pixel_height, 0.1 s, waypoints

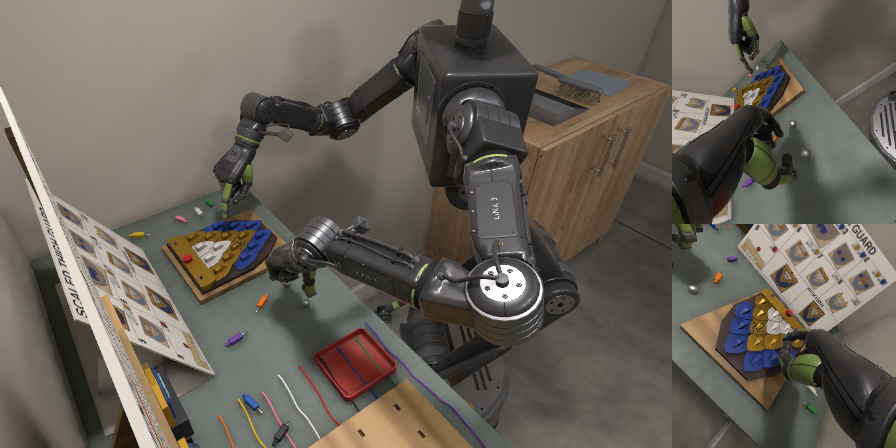R -239 673 931, 0 100 0, -62 0 -79, 0, tips 33 78 94, 28 109 121, 5 40 64, -10 37 59, -22 38 55. L -86 693 668, -1 100 0, 60 0 -80, 16, tips 17 -25 107, 17 -69 108, 6 -43 71, -10 -40 62, -21 -39 56. Base. Camera 753, -1 63 78, 100 2 0

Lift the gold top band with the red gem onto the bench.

R233201081499494500500t500500500i500500500m500500500r500500501l500499500 L288278073500500499500t500501499i501500500m500500502r500500500l500500502 B501500500
